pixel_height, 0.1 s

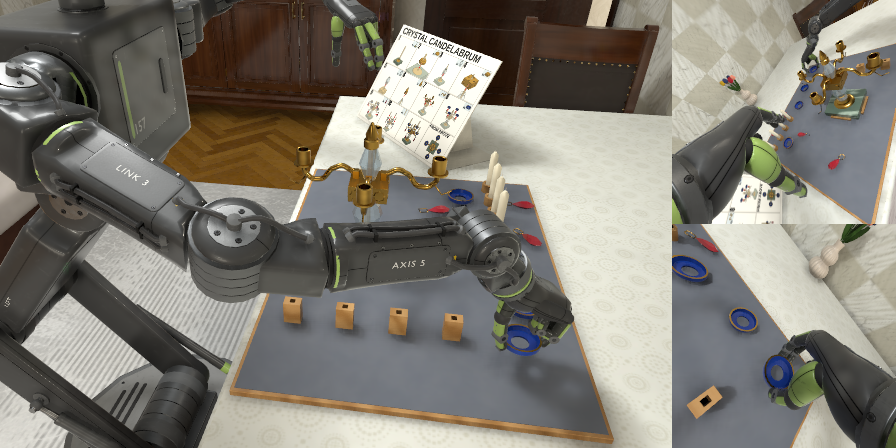R 279 554 555, 0 100 0, 97 0 25, 48, tips 15 15 124, 24 79 125, 6 77 125, -11 43 56, -22 42 51. L 43 318 1117, 11 98 -13, -65 18 74, 96, tips 15 12 123, 24 -106 124, 6 -106 126, -10 -40 66, -22 -39 60. Base. Camera 616, 1 54 84, 100 -1 0

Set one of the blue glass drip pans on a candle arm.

R518324088500497500485t501515498i499491499m500493499r500500500l501499500 Lt500500500i500500500m500500500l500500500 B500500500
